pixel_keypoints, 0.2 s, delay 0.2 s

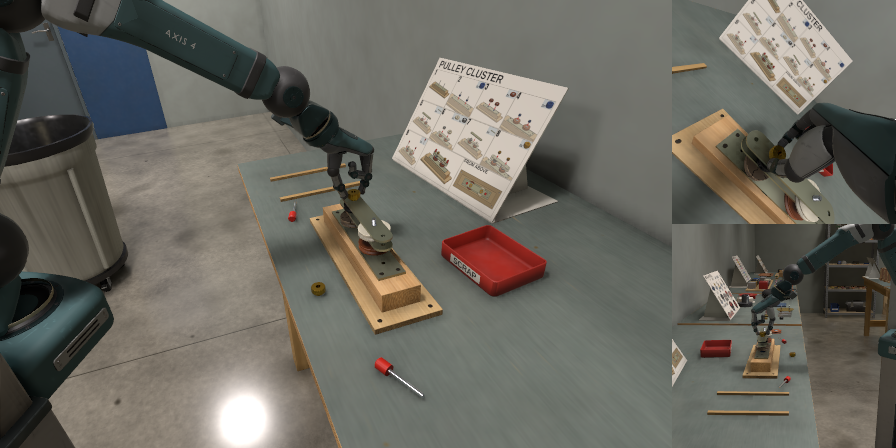R 33 -65 832, 7 85 51, 90 -27 33, 11, tips 15 28 124, 15 64 125, 6 45 63. Base. Camera 505, -7 -86 -51

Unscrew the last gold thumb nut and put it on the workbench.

R513357500507452498525444501t502496500i499504500m500500504 B500500500
